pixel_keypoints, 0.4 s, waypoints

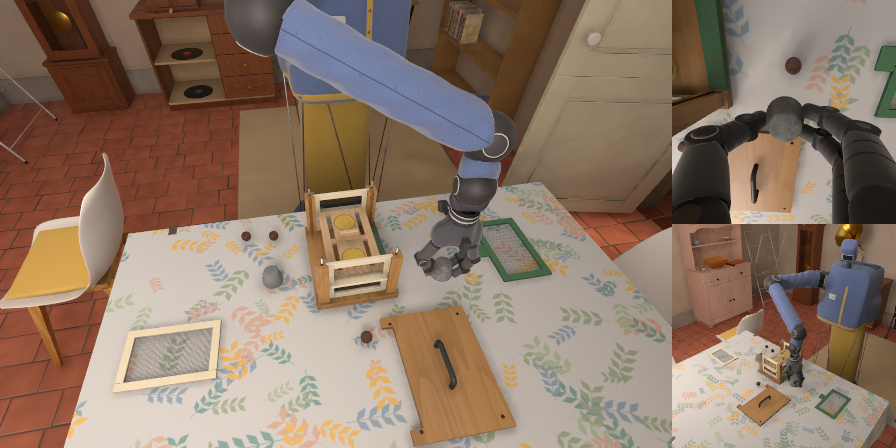R 260 107 850, -1 68 74, 99 -12 12, 40, tips 0 -32 176, 15 32 178, -15 30 178. Base. Camera 785, 0 -68 -73

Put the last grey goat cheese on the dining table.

R610541557591586551608582549t500509498i500493499m500494499 B500500500
